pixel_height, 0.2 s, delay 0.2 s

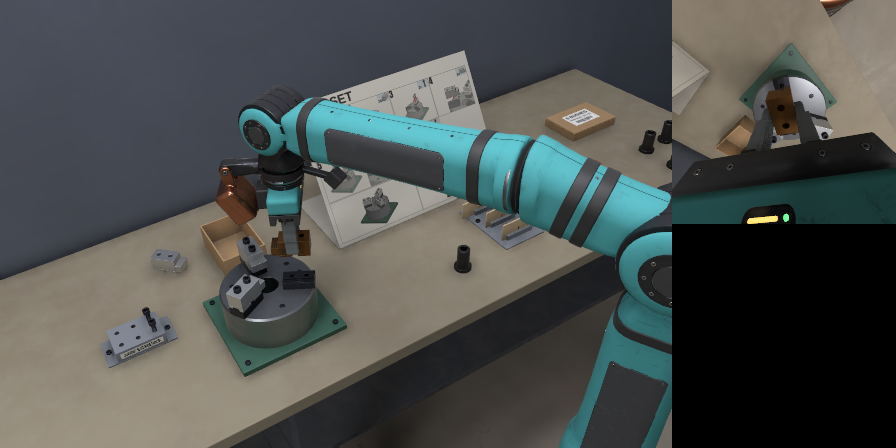R -121 675 820, 0 100 0, -1 0 -100, 30. Camera 858, -5 62 78, 100 7 0

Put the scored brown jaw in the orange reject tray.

R298232191500500500470
